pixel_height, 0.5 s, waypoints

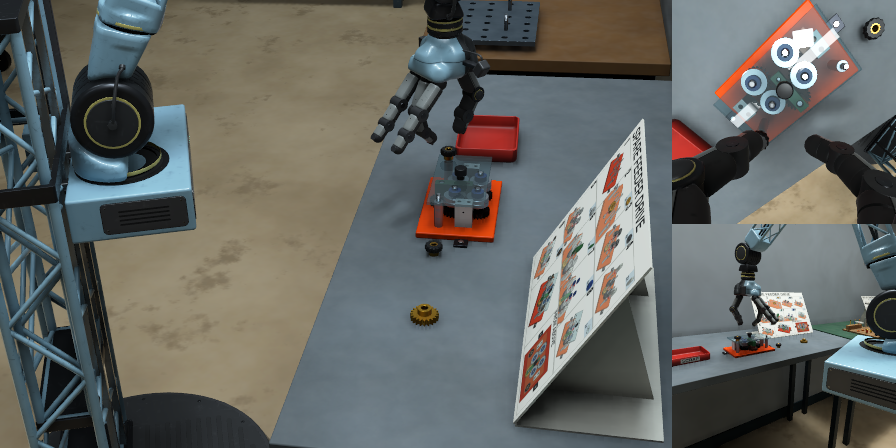R 155 798 1700, 1 100 0, -83 1 -56, 40, tips 0 -33 175, 30 125 157, 0 31 178, -30 123 158. Camera 949, -2 50 86, 100 5 0

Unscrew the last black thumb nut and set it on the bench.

R446123136500522500499t500500500i500500500m500500500r500502498
